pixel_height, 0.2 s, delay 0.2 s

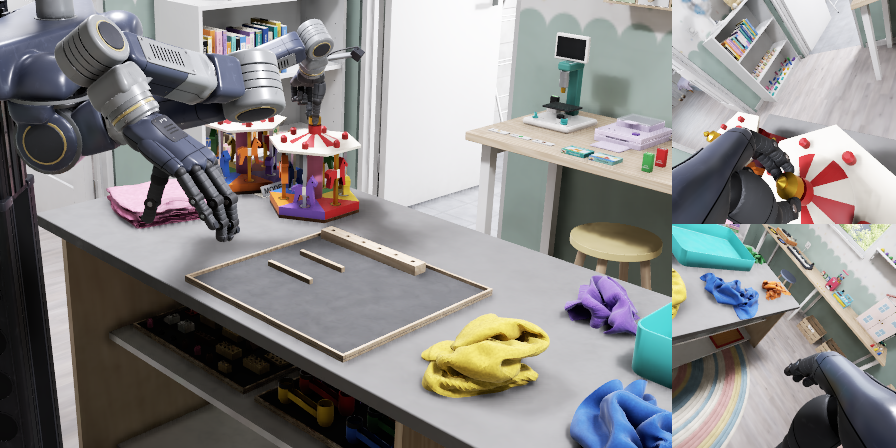R -175 430 1147, 1 100 0, 93 -2 -37, 96, tips 15 -12 123, 21 106 124, 4 106 125, -13 107 122, -28 104 102. L -40 586 2282, 0 100 0, 15 0 -99, 22, tips 15 -28 124, 24 -67 125, 6 -65 125, -10 -40 62, -21 -40 56. Base. Camera 816, 1 35 94, 100 -2 0

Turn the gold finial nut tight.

R189219386t500500500 L314116231500602501485t501491497i499504499m500503499r500500496l500500497 B500500500
